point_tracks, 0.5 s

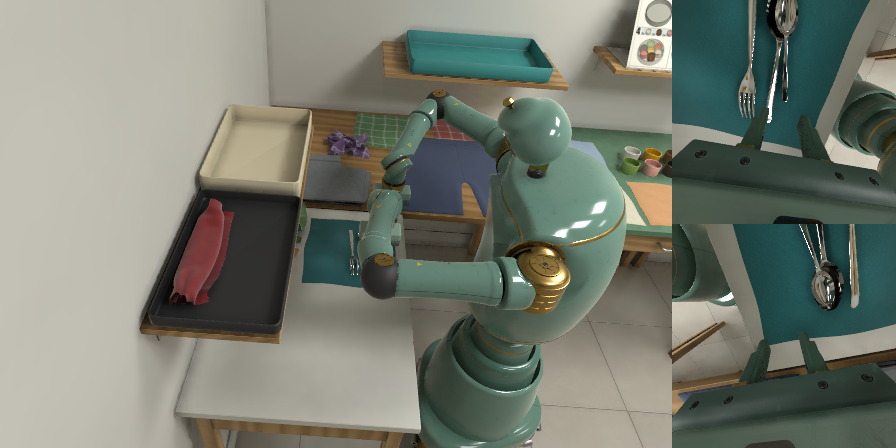R 164 -20 1475, -5 74 67, -100 -7 0, 41. L 115 90 1342, -5 67 74, 100 7 1, 41. Base. Camera 1028, 5 -73 -68
0: (391.3, 187.1, 1.395)
1: (395.6, 217.5, 1.475)
2: (376.7, 216.2, 1.475)
10: (379.7, 226.5, 1.254)
11: (385.0, 254.8, 1.343)
12: (364.1, 253.3, 1.342)
base: (0.000, 0.000, 0.000)

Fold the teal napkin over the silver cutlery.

0: (391.5, 202.1, 1.388)
1: (395.9, 231.5, 1.470)
2: (376.8, 230.1, 1.470)
10: (394.4, 239.7, 1.265)
11: (398.9, 269.7, 1.346)
12: (378.1, 268.2, 1.346)
